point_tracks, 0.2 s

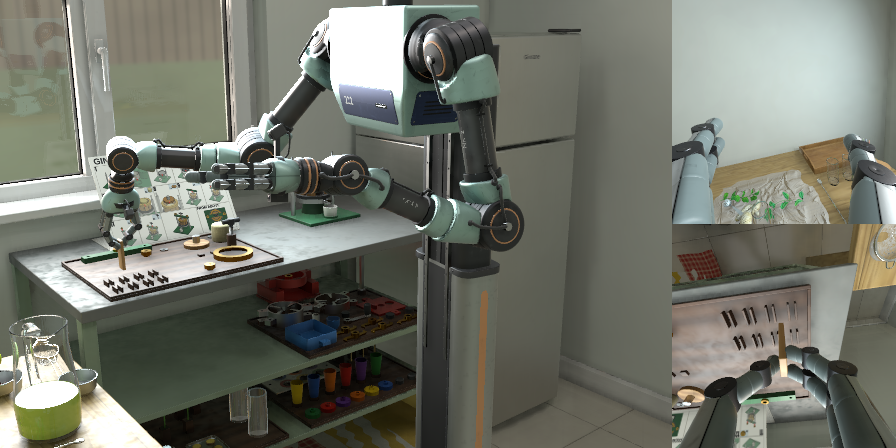R -532 41 1873, -16 86 49, -84 14 -52, 2, tips 0 -11 145, 12 8 146, -12 9 146. L -199 -73 1180, -90 4 -43, -44 -5 90, 126, tips 0 75 145, 12 -74 147, -12 -74 147. Base. Camera 650, -1 -97 -26
0: (119.9, 197.2, 1.814)
1: (123.2, 239.2, 1.879)
2: (114.3, 240.6, 1.867)
3: (0.000, -0.011, 0.145)
4: (0.012, 0.008, 0.146)
5: (-0.012, 0.009, 0.146)
10: (278.5, 175.1, 1.232)
11: (193.5, 176.1, 1.246)
12: (220.3, 175.9, 1.114)
13: (0.000, 0.075, 0.145)
14: (0.012, -0.074, 0.147)
15: (-0.012, -0.074, 0.147)
base: (0.000, 0.000, 0.000)

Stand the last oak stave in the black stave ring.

0: (129.6, 184.3, 1.859)
1: (134.2, 225.9, 1.923)
2: (126.2, 226.8, 1.915)
3: (0.000, 0.010, 0.134)
4: (0.012, -0.008, 0.138)
5: (-0.012, -0.007, 0.139)
10: (278.5, 174.7, 1.233)
11: (193.6, 175.9, 1.246)
12: (220.4, 175.6, 1.115)
